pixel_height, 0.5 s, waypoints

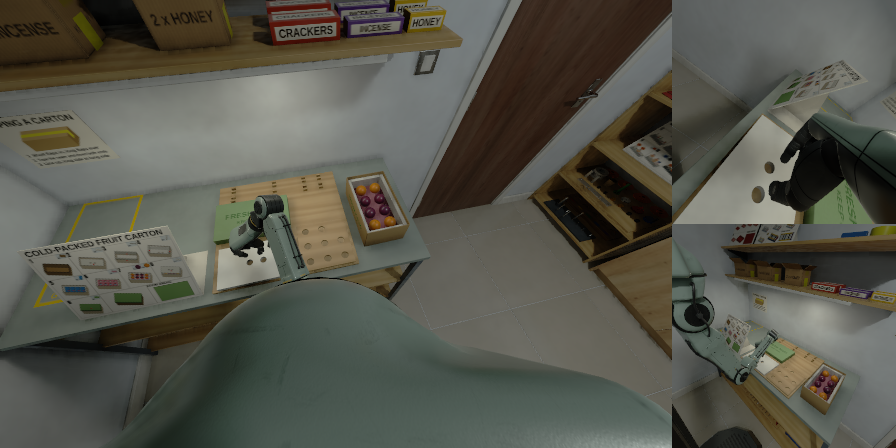R -315 768 364, 0 100 1, -98 1 -21, 19, tips 19 30 149, 20 83 150, 8 53 90, -13 48 80. Base. Head -12 57. Camera 869, 0 84 54, 100 0 0

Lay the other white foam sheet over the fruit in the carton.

R254258053500498501500t500500500i500500500m499500500r500500501 B500500500 E499500
